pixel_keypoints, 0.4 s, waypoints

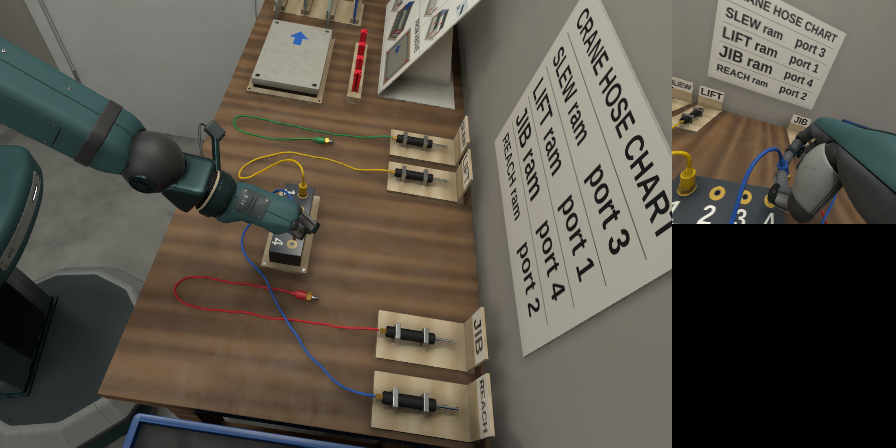R -63 5 663, 29 30 91, 88 29 -37, 3, tips 17 34 106, 19 58 108, 7 45 63. Camera 653, 11 -55 -83

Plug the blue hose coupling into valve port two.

R429447547461462542469470546t500504498i501493495m500500501
